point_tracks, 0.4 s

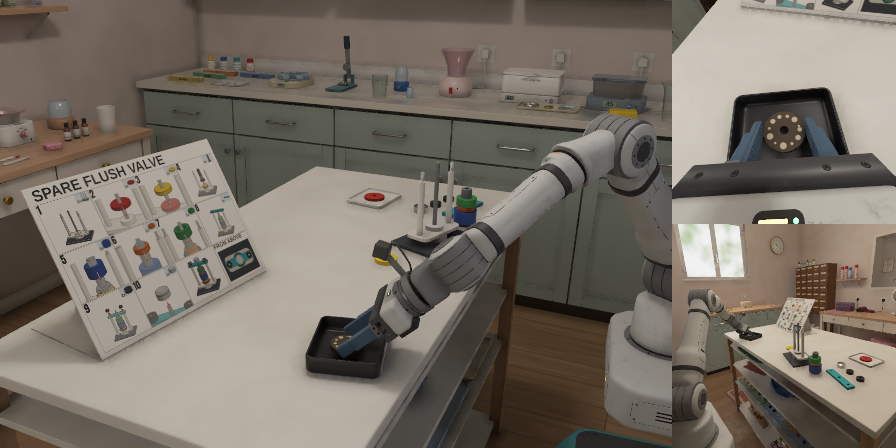R 22 188 1105, -73 57 38, 20 -35 92, 55. Base. Camera 597, 0 -93 -35
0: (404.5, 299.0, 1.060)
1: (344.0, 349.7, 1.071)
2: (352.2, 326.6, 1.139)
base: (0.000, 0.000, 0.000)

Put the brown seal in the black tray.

0: (404.8, 302.1, 1.063)
1: (345.1, 351.1, 1.078)
2: (352.1, 330.9, 1.138)
